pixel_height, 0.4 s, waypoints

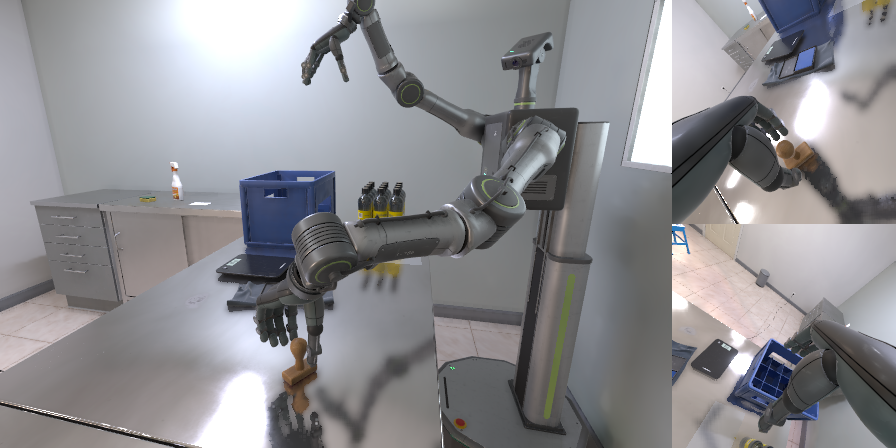R -32 -187 1171, 0 100 0, -97 0 24, 114, tips 18 -13 147, 25 124 148, 5 125 149, -15 125 145, -33 123 122. L -68 360 518, 0 100 0, 58 0 -82, 60, tips 18 -17 148, 25 -95 149, 5 -95 149, -15 -95 145, -33 -97 130. Camera 426, 0 25 97, 100 1 0

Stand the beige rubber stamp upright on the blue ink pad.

R325078612500500500500 L299344065500500500479t500488500i500512500m500512500r500512500l500512500
